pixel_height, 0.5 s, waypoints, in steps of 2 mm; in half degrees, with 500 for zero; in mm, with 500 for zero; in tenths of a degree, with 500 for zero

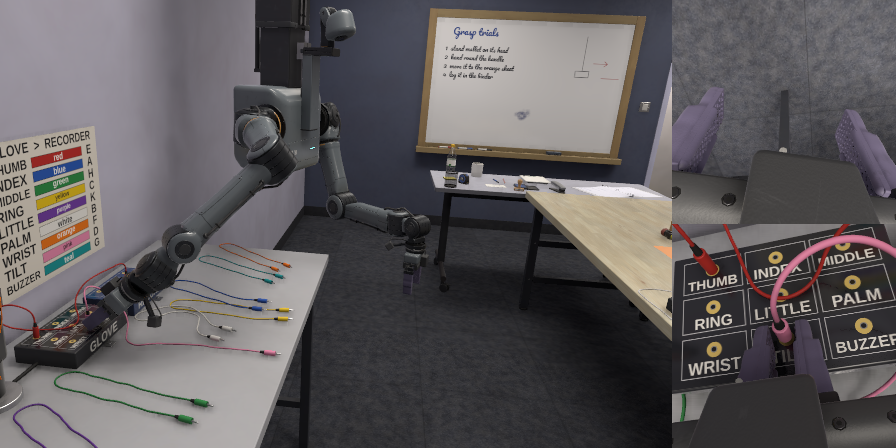R -529 577 1067, -75 65 9, 11 0 99, 19. L 290 690 1619, 0 100 0, -41 0 -91, 94. Base. Camera 1436, 1 29 96, 100 -5 0

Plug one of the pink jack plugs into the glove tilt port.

R093316434497500472500 L411284373 B500500500
